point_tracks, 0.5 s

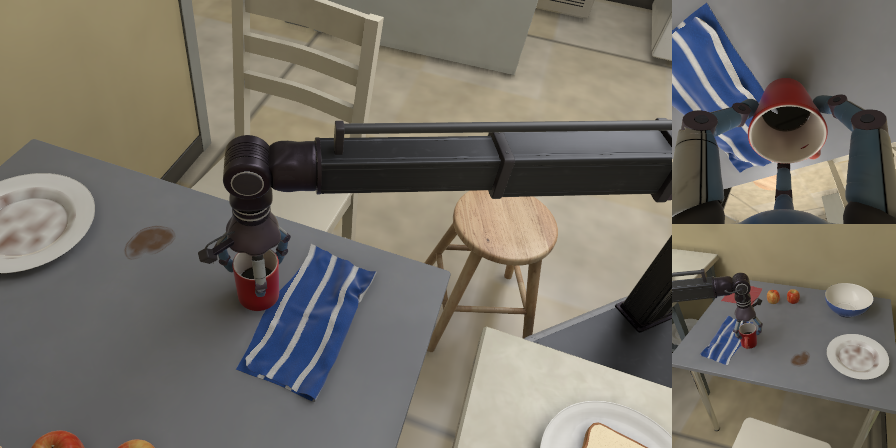R -140 84 1029, -5 67 74, -24 -72 65, 71, tips 0 -40 146, 40 21 146, -40 22 146. Camera 897, 5 -68 -73
0: (251.8, 224.7, 0.941)
1: (259.7, 291.2, 1.000)
2: (251.8, 251.0, 1.059)
3: (0.000, -0.040, 0.146)
4: (0.040, 0.021, 0.146)
5: (-0.040, 0.022, 0.146)

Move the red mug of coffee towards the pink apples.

0: (251.9, 224.8, 0.941)
1: (260.0, 293.0, 0.998)
2: (251.5, 249.6, 1.061)
3: (0.000, -0.043, 0.146)
4: (0.044, 0.024, 0.146)
5: (-0.042, 0.026, 0.146)
